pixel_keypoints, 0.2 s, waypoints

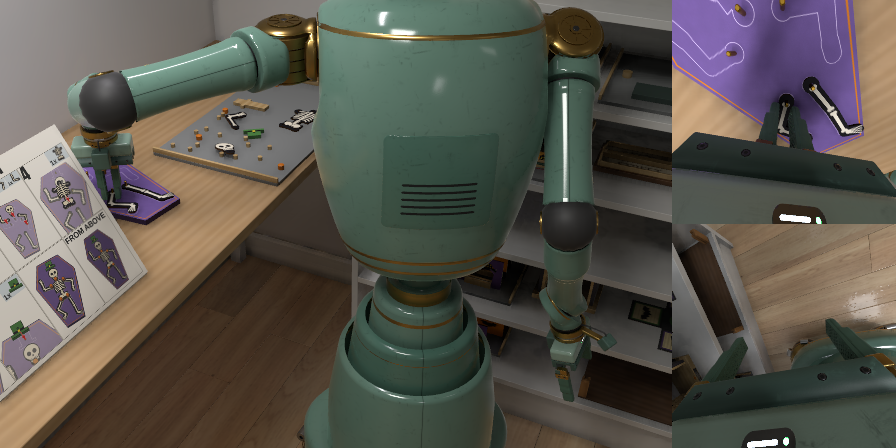R 501 311 1638, 30 79 54, -49 61 -62, 110. L -453 -63 1592, 0 83 56, 99 -7 10, 15. Base. Camera 1648, 0 -83 -56

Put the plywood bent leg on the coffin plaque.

R731661499748689499729757500 L266373500287451500265453500 B500500499
